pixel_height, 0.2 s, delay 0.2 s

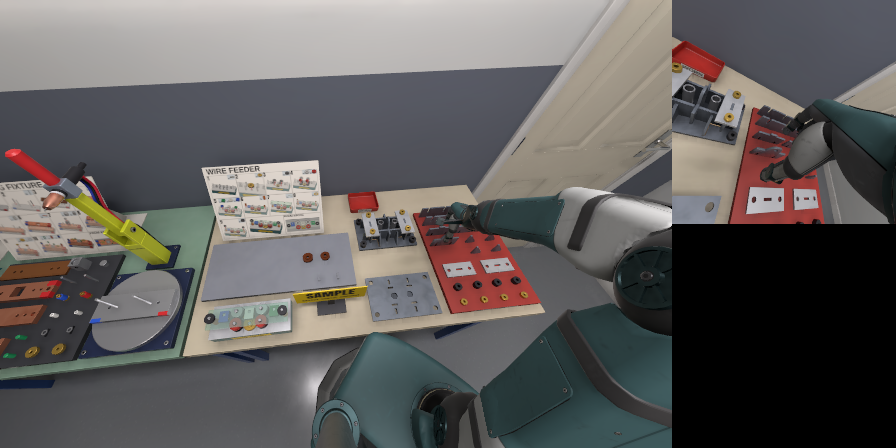R 354 590 398, 0 100 0, 32 0 95, 43, tips 15 8 126, 14 88 127, 6 44 74. Base. Head 34 55. Camera 807, 0 82 58, 100 0 0

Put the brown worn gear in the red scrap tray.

R446228217500500500529t501479497i501517496m500500500 B500500500 E499500
